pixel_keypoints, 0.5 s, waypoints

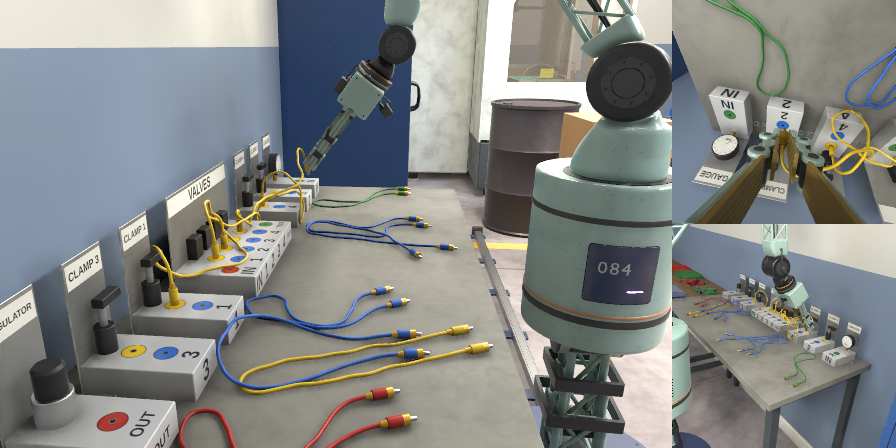R -55 -164 1362, -58 73 37, -12 38 -92, 12. Camera 1249, -1 -95 -31

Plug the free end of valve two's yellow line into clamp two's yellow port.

R483375527451421517449424525
